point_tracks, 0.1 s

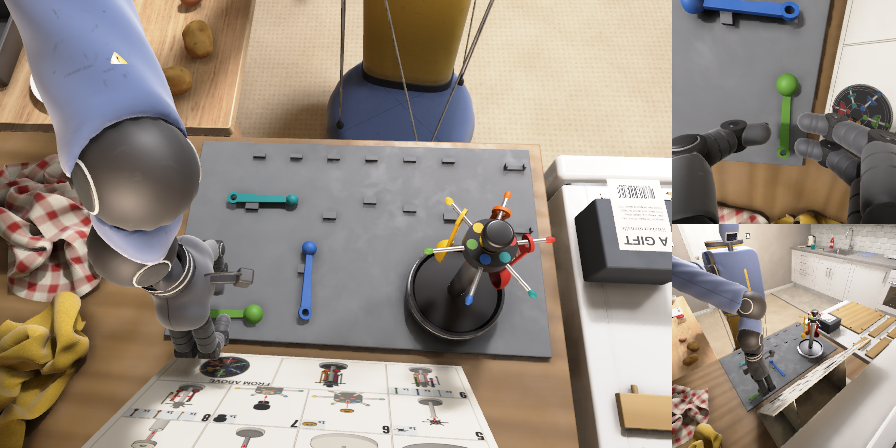R -174 119 663, 5 38 92, -4 93 -38, 26, tips 0 -25 159, 15 23 160, -15 23 161. Base. Camera 1555, -5 -38 -92
0: (186.9, 283.9, 0.553)
1: (217.7, 289.7, 0.672)
2: (213.5, 320.8, 0.655)
3: (0.000, -0.025, 0.159)
4: (0.015, 0.023, 0.160)
5: (-0.015, 0.023, 0.161)
base: (0.000, 0.000, 0.000)

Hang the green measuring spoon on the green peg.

0: (194.4, 286.4, 0.563)
1: (223.2, 292.0, 0.683)
2: (219.3, 322.6, 0.665)
